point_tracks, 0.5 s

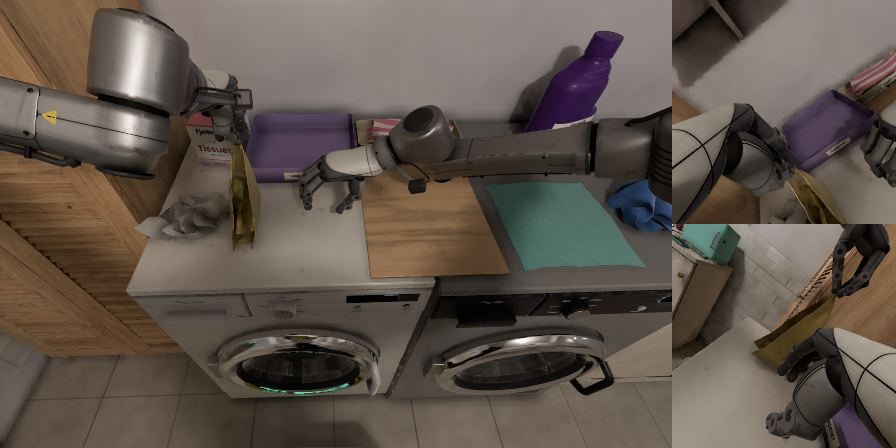R -21 -38 655, -35 61 71, -94 -23 -26, 50, tips 13 18 134, 25 84 136, 7 84 135, -11 84 131. L -166 -142 535, 0 50 87, 0 87 -50, 0, tips 19 -50 131, 24 -59 135, 6 -58 134, -11 -55 131. Base. Head 0 49. Camera 552, 0 -66 -76
0: (346.7, 159.4, 0.570)
1: (340.5, 208.3, 0.664)
2: (307.8, 199.8, 0.646)
3: (0.013, 0.018, 0.134)
4: (0.025, 0.084, 0.136)
5: (0.007, 0.084, 0.135)
6: (-0.011, 0.084, 0.131)
10: (209.6, 71.3, 0.431)
11: (233.2, 141.5, 0.530)
12: (235.1, 132.6, 0.540)
13: (0.019, -0.050, 0.131)
14: (0.024, -0.059, 0.135)
15: (0.006, -0.058, 0.134)
16: (-0.011, -0.055, 0.131)
base: (0.000, 0.000, 0.000)
head: (0.000, 0.851)

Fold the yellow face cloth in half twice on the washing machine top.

0: (346.6, 159.4, 0.569)
1: (340.4, 208.3, 0.664)
2: (307.7, 199.9, 0.645)
4: (0.025, 0.084, 0.135)
10: (190.2, 8.1, 0.374)
11: (221.9, 96.0, 0.478)
12: (223.9, 86.2, 0.487)
13: (0.019, -0.059, 0.127)
14: (0.023, -0.049, 0.131)
15: (0.006, -0.056, 0.133)
16: (-0.011, -0.055, 0.132)
